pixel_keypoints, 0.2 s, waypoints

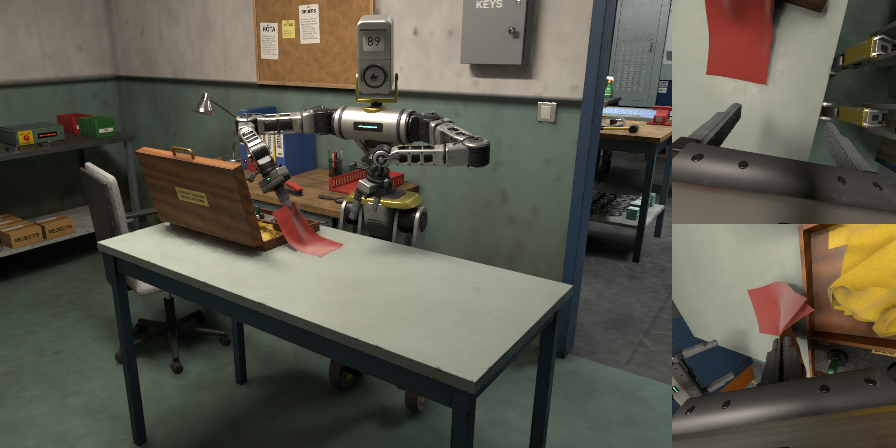R -166 -67 2026, 47 88 -5, -68 40 61, 2. L 93 -42 1963, -26 83 49, 62 -24 74, 110. Base. Camera 680, -1 -95 -30

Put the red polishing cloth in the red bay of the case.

R436420497452466500450468497 L537433500539474502514488498 B500500500
